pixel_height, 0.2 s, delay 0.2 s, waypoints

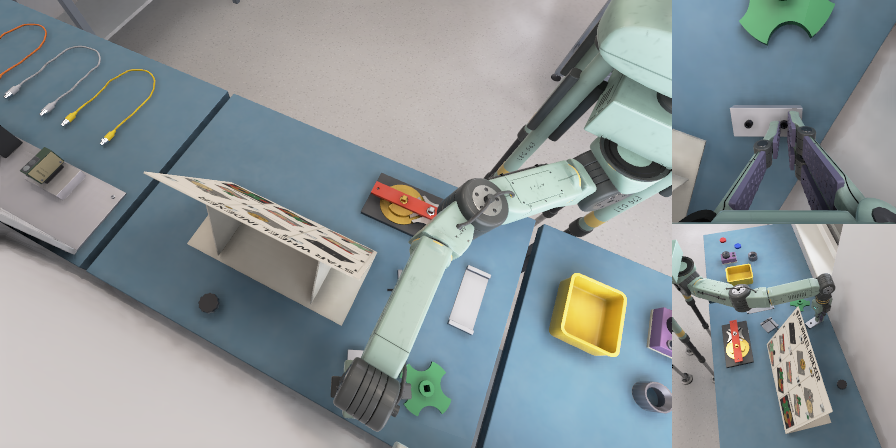R 50 744 -24, 0 100 0, -6 0 -100, 9. Base. Camera 776, 2 92 40, 100 -2 0

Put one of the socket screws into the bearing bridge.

R360385072500500500498 B500499500
